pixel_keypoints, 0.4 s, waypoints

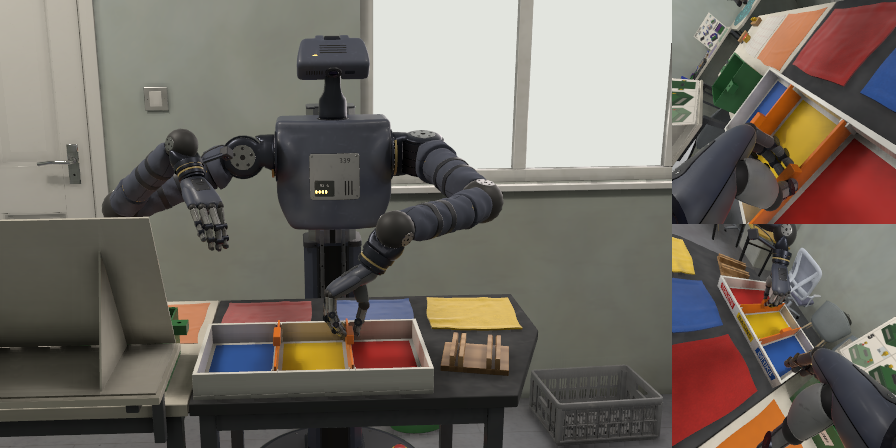R -273 31 1753, 1 97 24, 54 20 -82, 96, tips 15 -12 123, 21 106 124, 4 106 125, -13 107 122, -28 104 102. L 24 207 1563, 6 99 11, 99 -4 -16, 11, tips 15 -32 124, 22 -59 124, 5 -56 126, -12 -53 121, -28 -56 109. Base. Camera 661, -1 -97 -25

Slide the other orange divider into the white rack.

R373440500t500500500i500500500m500500500r500500500l500500500 L507566500523655499500656501t500506499i500491500m500490499r500490500l500490500 B500500500
